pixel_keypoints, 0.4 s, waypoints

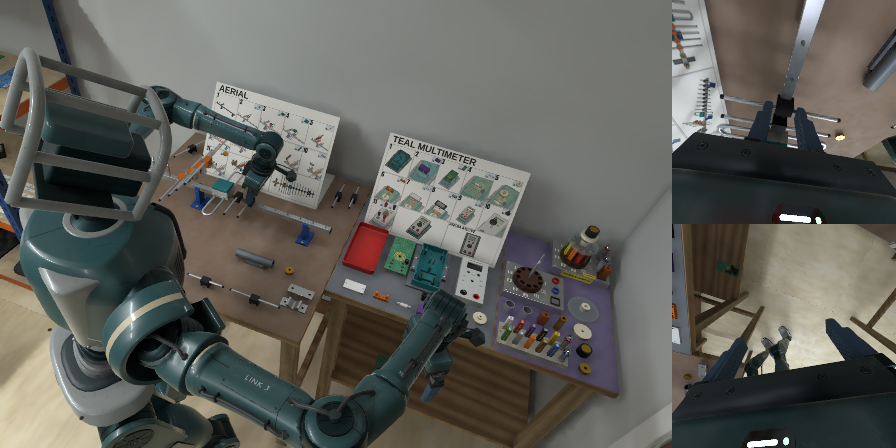R 166 297 967, -12 70 71, 23 71 -66, 110. L -248 -82 1390, -36 59 72, -33 65 -69, 32. Base. Camera 1056, 11 -70 -71

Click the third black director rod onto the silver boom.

R594668500 L424401493411451494419435494 B500500500
